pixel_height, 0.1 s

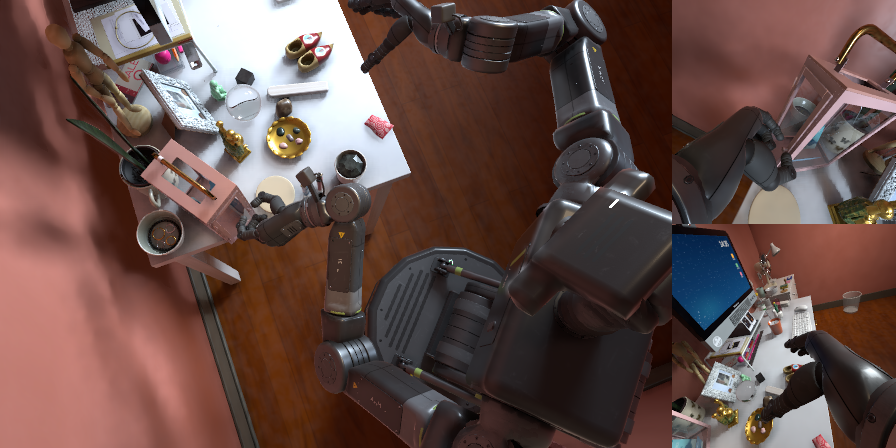R 47 723 490, -80 59 -10, -15 -4 99, 96, tips 15 -12 123, 21 106 124, 4 106 125, -13 107 122, -28 104 102. L -175 923 230, -71 53 47, 55 0 84, 11, tips 17 -29 107, 17 -66 108, 6 -43 74, -10 -40 66, -22 -39 60. Camera 1005, 0 98 21, 100 0 0

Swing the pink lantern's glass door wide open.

R361034282500500500500 L246209081500500500492t501495500i501506500m500500500r500500500l500500500
